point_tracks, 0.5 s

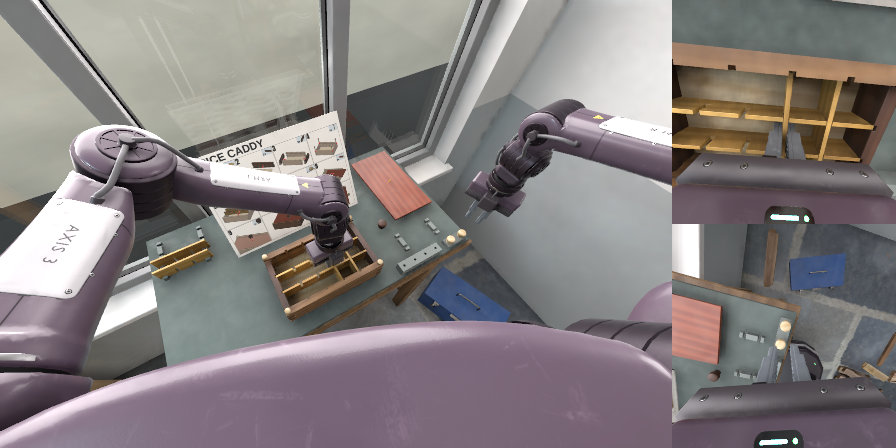R 376 -22 673, 0 53 85, 75 56 -35, 17. L -15 106 705, 0 52 85, 88 -41 25, 5. Base. Camera 712, 0 -52 -85
0: (499.0, 185.9, 0.571)
1: (467.6, 211.2, 0.679)
2: (480.6, 218.8, 0.666)
10: (328.6, 241.0, 0.603)
11: (333.6, 258.5, 0.708)
12: (325.7, 262.5, 0.702)
base: (0.000, 0.000, 0.000)

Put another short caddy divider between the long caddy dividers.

0: (498.9, 185.9, 0.571)
1: (467.5, 211.2, 0.679)
2: (480.5, 218.8, 0.666)
10: (328.7, 241.2, 0.604)
11: (335.4, 257.7, 0.711)
12: (323.8, 263.6, 0.701)
